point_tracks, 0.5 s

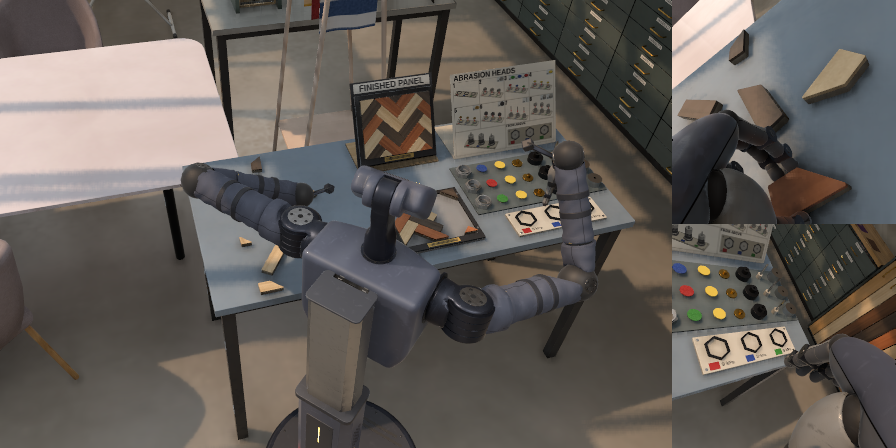R 581 -94 1757, -5 69 72, 52 -59 61, 96, tips 15 -12 123, 21 106 124, 4 106 125, -13 107 122, -28 104 102. L -143 -21 2114, -5 70 72, 44 66 -61, 33, tips 15 -20 125, 24 -68 126, 6 -69 126, -10 -41 66, -22 -39 60. Base. Camera 1530, 5 -69 -72
0: (565.4, 153.5, 1.671)
1: (544.9, 200.5, 1.722)
2: (558.9, 176.1, 1.792)
3: (0.015, -0.012, 0.123)
4: (0.021, 0.106, 0.124)
5: (0.004, 0.106, 0.125)
6: (-0.013, 0.107, 0.122)
7: (-0.028, 0.104, 0.102)
10: (290.7, 189.1, 2.028)
11: (294.0, 221.8, 2.098)
12: (287.4, 211.1, 2.131)
13: (0.015, -0.020, 0.125)
14: (0.024, -0.068, 0.126)
15: (0.006, -0.069, 0.126)
16: (-0.010, -0.041, 0.066)
17: (-0.022, -0.039, 0.060)
base: (0.000, 0.000, 0.000)

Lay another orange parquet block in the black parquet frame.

10: (291.7, 185.9, 2.019)
11: (293.8, 217.1, 2.094)
12: (289.4, 209.9, 2.116)
13: (0.017, -0.040, 0.120)
14: (0.023, -0.058, 0.124)
15: (0.006, -0.060, 0.123)
16: (-0.010, -0.041, 0.061)
17: (-0.020, -0.040, 0.054)
